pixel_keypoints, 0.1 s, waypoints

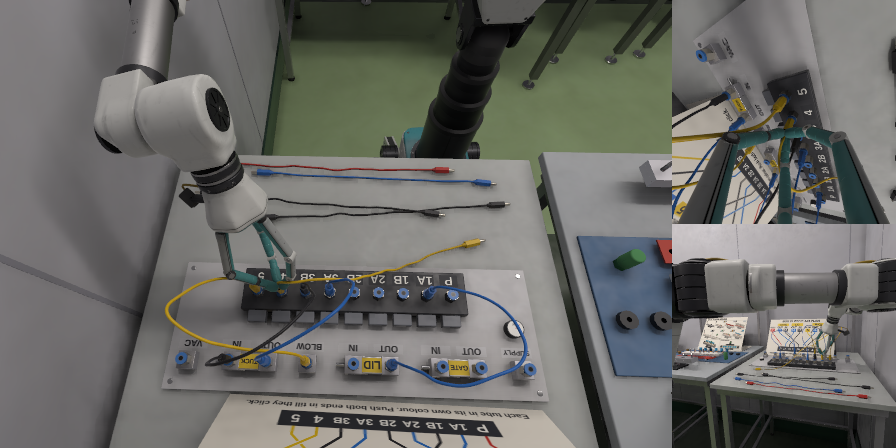R -96 95 584, 23 74 63, 77 -54 35, 1, tips 0 -5 200, 6 4 197, -6 5 200. Base. Camera 654, -1 -43 -90

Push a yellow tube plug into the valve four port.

R412506505436591506444583503t500510497i494497498m513491494 B500500500
